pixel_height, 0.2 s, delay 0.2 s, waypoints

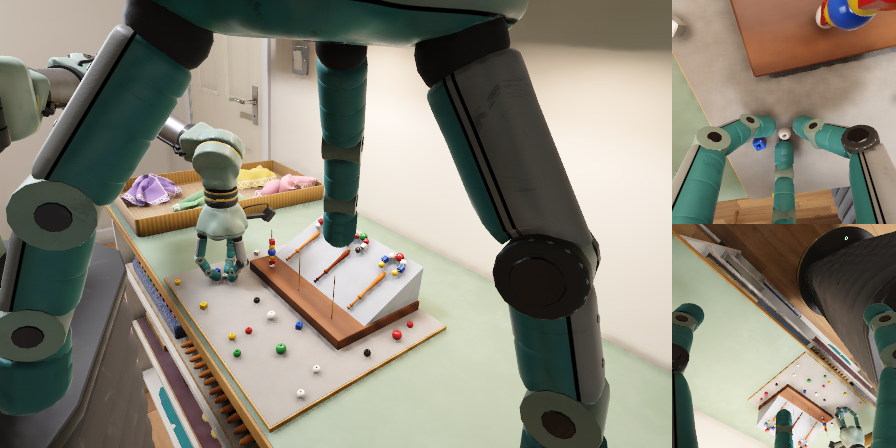R -4 88 116, 0 100 0, -79 0 62, 142, tips 0 -82 147, 71 41 147, -71 41 147. L -194 424 684, 0 100 0, 83 0 -56, 18, tips 0 18 147, 15 -9 147, -15 -8 147. Base. Camera 448, 3 41 91, 100 -7 0

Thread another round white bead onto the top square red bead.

R310314360500501500500 L224272022500499500490t500495500i496503500m504502500 B500500500
